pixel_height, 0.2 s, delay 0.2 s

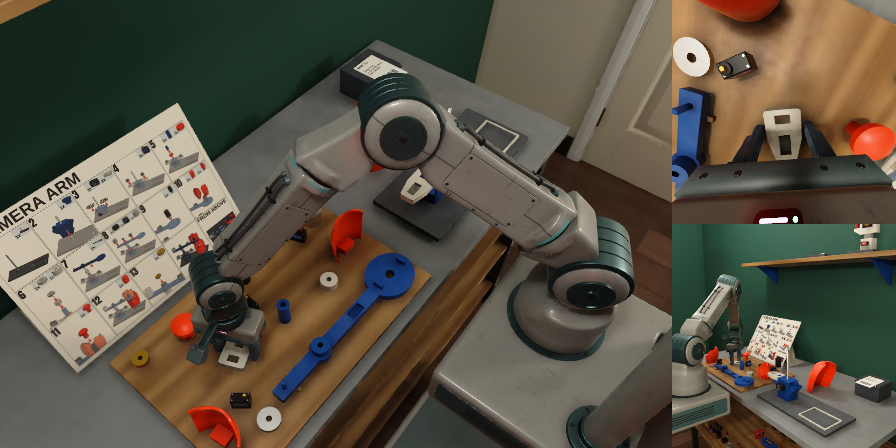R -175 921 455, 0 100 0, -97 0 26, 57. Base. Camera 946, 0 78 63, 100 0 0

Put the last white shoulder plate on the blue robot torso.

R236348024500500500450 B500500500
